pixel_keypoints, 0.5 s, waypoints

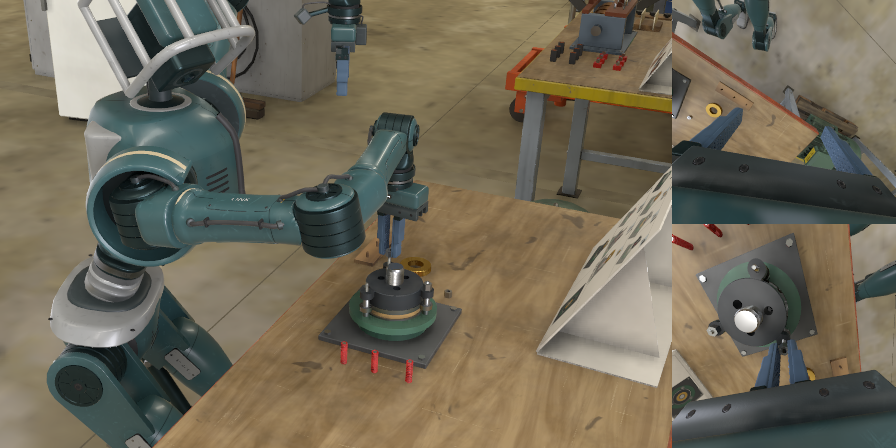R 92 41 1520, -2 90 44, -86 -24 44, 12. L 14 -291 1801, -2 90 44, 4 -44 90, 110. Base. Camera 822, 2 -90 -44

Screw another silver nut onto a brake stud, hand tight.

R556442501558539503547536499 L507197500
